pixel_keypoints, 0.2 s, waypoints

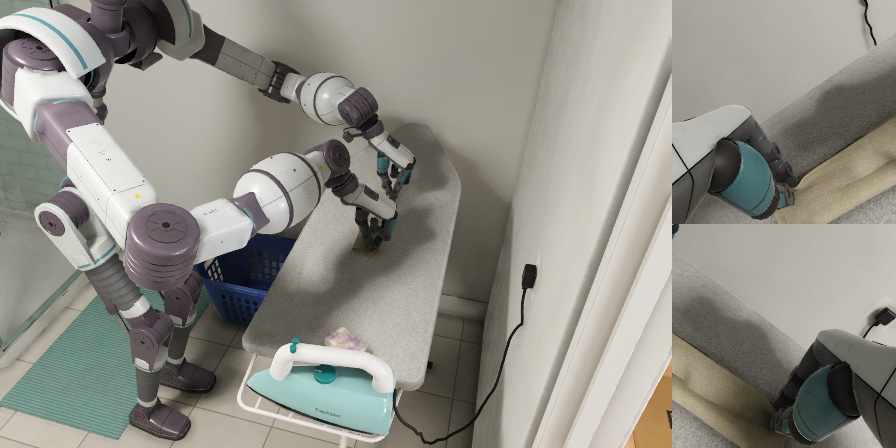R 95 41 1387, 0 81 58, 98 11 -15, 0, tips 21 46 154, 27 64 155, 9 56 79. L 159 -93 1575, -1 81 58, -96 -18 23, 0, tips 20 -48 154, 31 -62 155, 9 -56 78. Camera 1755, 1 -81 -59

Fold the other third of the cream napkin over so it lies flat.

R548464496540524497552526496t501490499i496517500m500498514 L566393497557449498568452496t502513500i492479501m500501512
